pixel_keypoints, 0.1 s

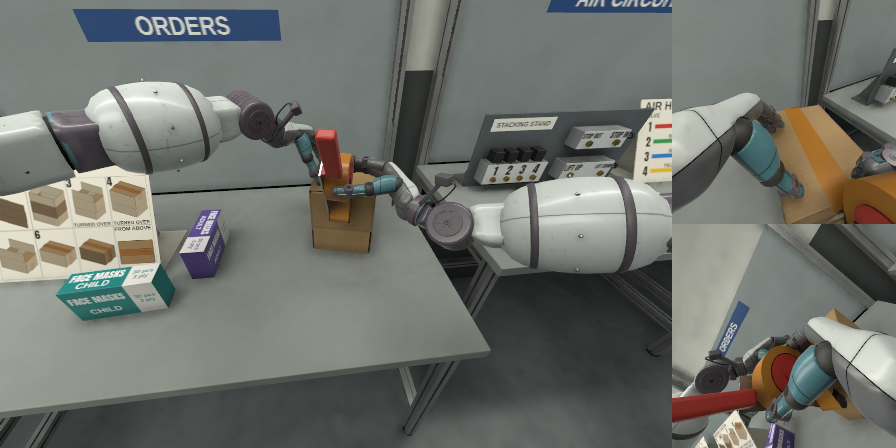R 22 -109 596, -98 -12 15, 19 -63 75, 101, tips 19 -5 154, 30 117 156, 6 118 155. L -41 -163 748, 51 68 53, -11 66 -74, 105, tips 22 5 154, 30 -121 155, 6 -120 154. Base. Head 0 38. Camera 564, 0 -79 -62

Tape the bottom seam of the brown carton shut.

R562434461503445468511411456t503526503i499485501m501490499 L458357495479431491487395500t499501500i500500500m500498500 B500500500 E501500
